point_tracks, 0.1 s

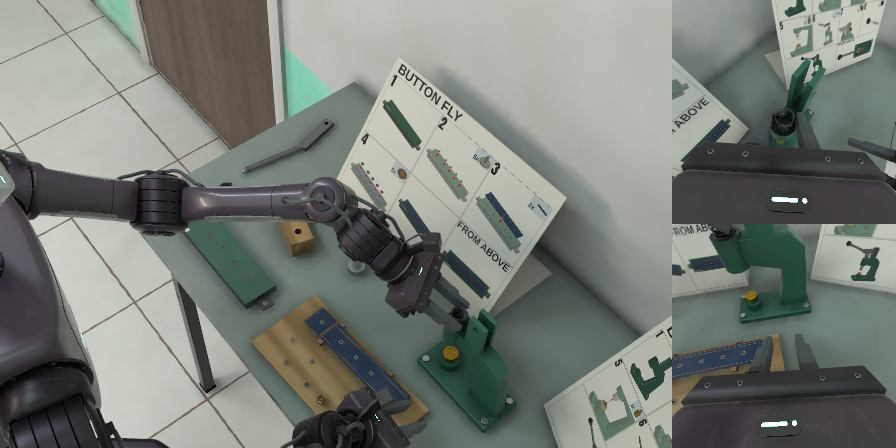R 119 307 1405, 66 1 75, 54 68 -50, 31. L 192 143 1406, 72 61 34, -37 75 -55, 33. Base. Camera 1388, 0 -59 -80
0: (361.1, 427.9, 1.315)
1: (400.2, 403.3, 1.417)
2: (419.1, 428.7, 1.392)
10: (403.3, 268.7, 1.365)
11: (450.7, 326.6, 1.391)
12: (460.4, 299.8, 1.420)
base: (0.000, 0.000, 0.000)

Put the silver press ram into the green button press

0: (361.0, 427.8, 1.315)
1: (400.1, 403.3, 1.417)
2: (419.1, 428.7, 1.392)
10: (400.4, 266.0, 1.362)
11: (447.9, 324.0, 1.388)
12: (457.7, 297.2, 1.418)
